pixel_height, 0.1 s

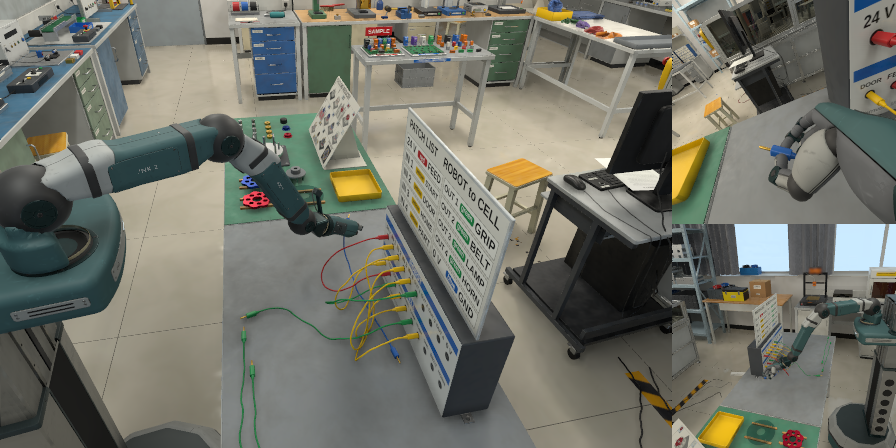R 44 792 1106, 8 51 85, 95 23 -22, 2, tips 17 34 106, 19 58 108, 7 45 63. Base. Camera 889, 1 58 81, 100 -1 0

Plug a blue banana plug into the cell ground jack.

R347211145519516515498t501508497i501493496m500500500 B500500500
